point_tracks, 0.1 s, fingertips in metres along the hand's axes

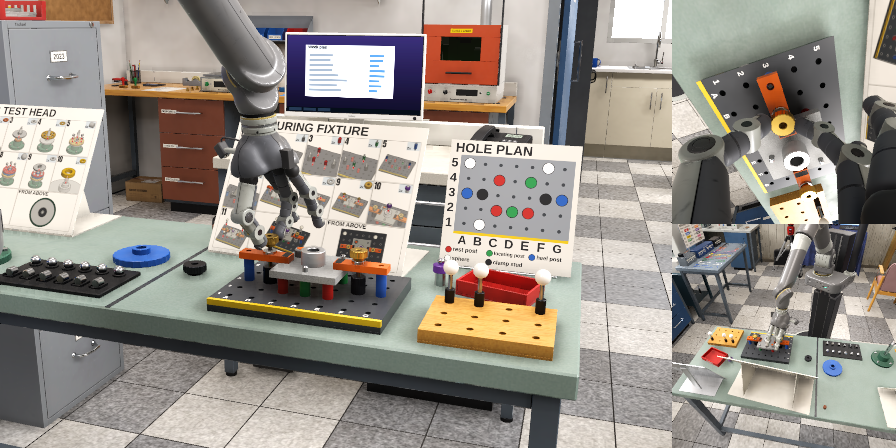R -114 13 1275, 6 94 34, 61 -30 73, 24, tips 0 -26 175, 30 95 176, 0 21 177, -30 95 176. Base. Camera 440, 1 -97 -26
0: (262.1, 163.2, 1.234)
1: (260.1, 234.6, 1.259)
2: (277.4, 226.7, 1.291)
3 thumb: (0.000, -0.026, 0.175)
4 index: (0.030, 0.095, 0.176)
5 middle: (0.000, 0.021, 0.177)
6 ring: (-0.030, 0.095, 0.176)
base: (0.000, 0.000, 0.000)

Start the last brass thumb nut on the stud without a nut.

0: (262.1, 166.5, 1.236)
1: (263.0, 236.3, 1.266)
2: (274.4, 231.1, 1.287)
3 thumb: (0.000, -0.015, 0.171)
5 middle: (0.000, 0.005, 0.171)
